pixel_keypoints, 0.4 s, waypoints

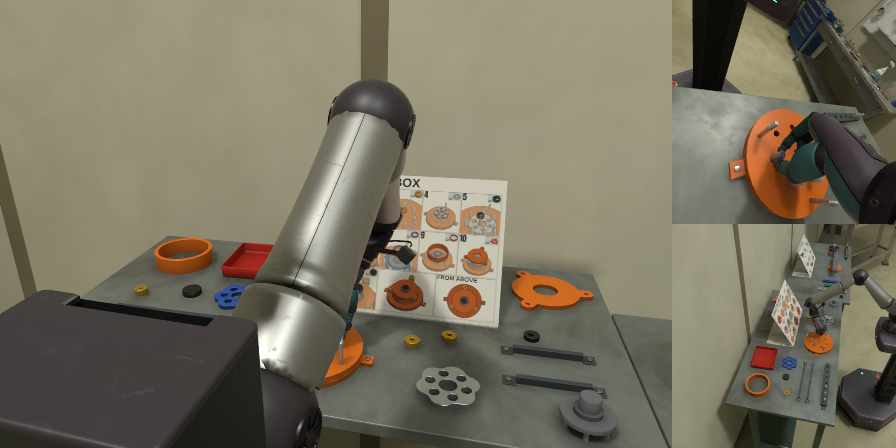R 0 202 956, 2 93 37, -81 23 -53, 1, tips 15 35 124, 16 57 125, 7 45 63, -10 43 56, -22 42 51. Base. Camera 586, -1 -93 -36

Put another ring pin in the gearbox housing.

R498577500505661502493669499t500495500i499505500m500500500r500500500l500500500
